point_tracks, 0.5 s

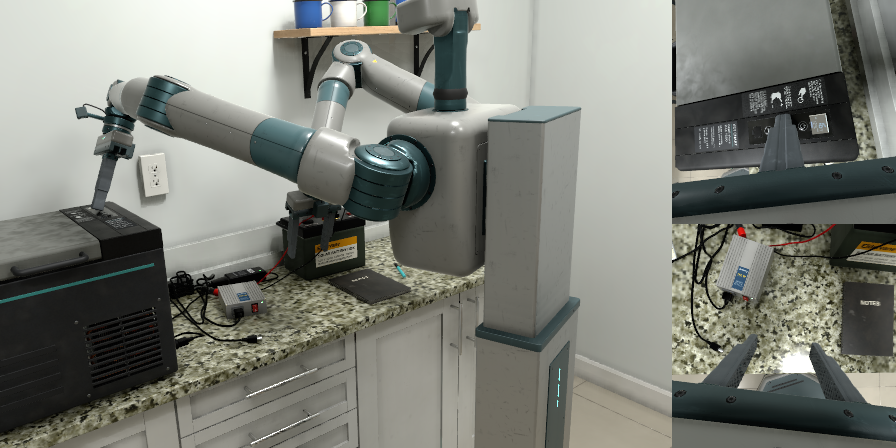R -70 62 1572, -13 82 55, 88 -17 45, 80. L -542 -44 1430, -20 97 -14, -59 0 81, 0. Base. Camera 694, -4 -96 -28
0: (312.4, 207.6, 1.506)
1: (289.0, 251.4, 1.549)
2: (324.7, 244.1, 1.594)
10: (110.0, 153.5, 1.447)
11: (95.8, 203.8, 1.438)
12: (98.2, 203.6, 1.422)
base: (0.000, 0.000, 0.000)

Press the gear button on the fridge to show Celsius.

0: (312.3, 207.6, 1.506)
1: (289.0, 251.4, 1.550)
2: (324.8, 244.0, 1.595)
10: (113.7, 157.0, 1.428)
11: (96.5, 206.5, 1.436)
12: (99.3, 208.0, 1.421)
